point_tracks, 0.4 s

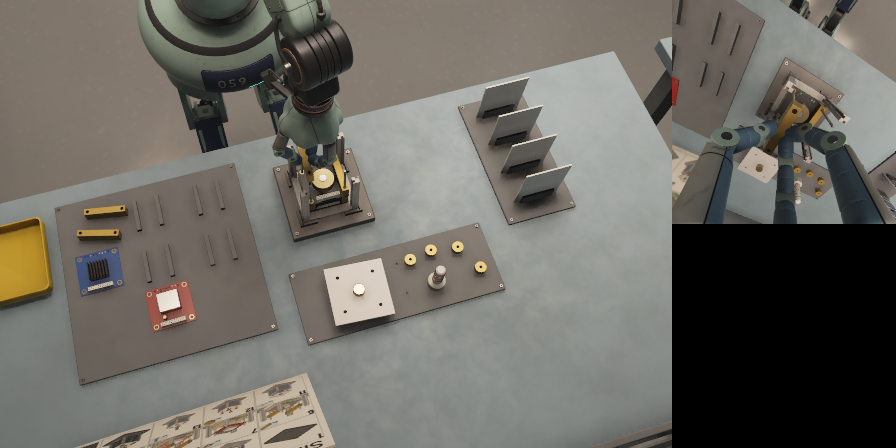R -45 -109 1129, -7 43 90, 96 -22 19, 7, tips 0 -17 146, 7 6 144, -6 6 144. Base. Camera 1136, 0 -41 -91
0: (310.5, 112.1, 1.022)
1: (299.2, 156.7, 1.127)
2: (315.3, 153.3, 1.132)
3: (0.000, -0.017, 0.146)
4: (0.007, 0.006, 0.144)
5: (-0.006, 0.006, 0.144)
base: (0.000, 0.000, 0.000)

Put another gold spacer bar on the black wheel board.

0: (310.1, 116.4, 1.031)
1: (301.0, 159.7, 1.137)
2: (313.0, 157.2, 1.141)
3: (0.000, -0.006, 0.141)
4: (-0.001, -0.001, 0.139)
5: (0.002, -0.003, 0.138)
